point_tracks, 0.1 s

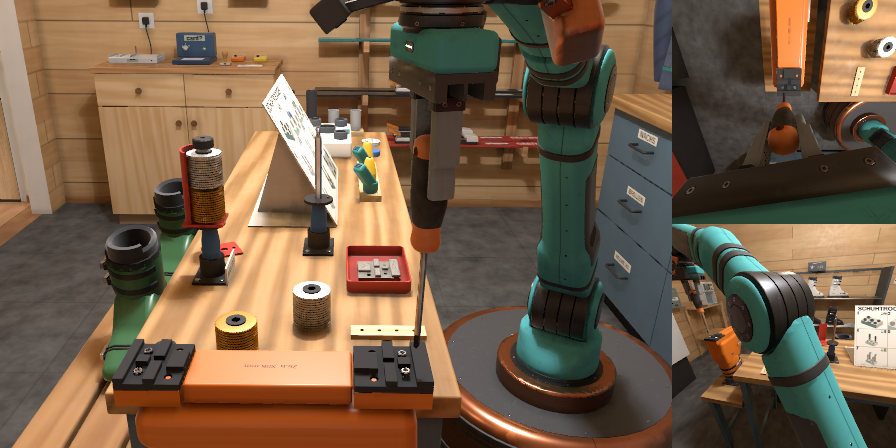R 80 -39 506, 1 93 38, -21 -37 91, 31. Camera 1292, 1 -93 -37
0: (439.4, 26.2, 0.461)
1: (442.4, 185.8, 0.483)
2: (420.6, 167.7, 0.530)

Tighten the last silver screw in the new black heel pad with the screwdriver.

0: (424.4, 44.3, 0.465)
1: (427.4, 199.8, 0.491)
2: (410.8, 184.3, 0.529)
